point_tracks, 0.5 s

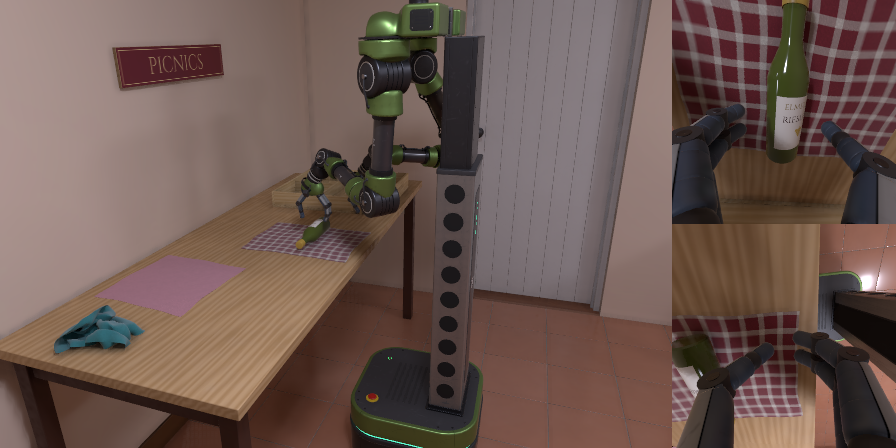R 104 -56 1975, 3 94 34, 93 9 -35, 21, tips 0 -20 145, 12 18 146, -12 18 147. L -84 -31 1943, 4 93 36, -93 -9 35, 83, tips 0 51 145, 12 -50 146, -12 -50 146. Base. Camera 726, -3 -94 -34
0: (361.1, 179.1, 1.934)
1: (356.6, 208.4, 1.982)
2: (366.5, 209.2, 1.968)
3: (0.000, -0.020, 0.145)
4: (0.012, 0.018, 0.146)
5: (-0.012, 0.018, 0.147)
10: (311.3, 184.9, 1.900)
11: (301.0, 213.7, 1.961)
12: (325.5, 216.1, 1.925)
13: (0.000, 0.051, 0.145)
14: (0.012, -0.050, 0.146)
15: (-0.012, -0.050, 0.146)
base: (0.000, 0.000, 0.000)

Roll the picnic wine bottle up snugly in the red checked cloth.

0: (360.7, 181.0, 1.933)
1: (356.2, 210.2, 1.981)
2: (366.1, 211.1, 1.967)
10: (314.9, 185.9, 1.877)
11: (307.6, 215.3, 1.933)
12: (325.6, 217.1, 1.907)
13: (0.000, 0.033, 0.145)
14: (0.012, -0.034, 0.146)
15: (-0.012, -0.034, 0.146)
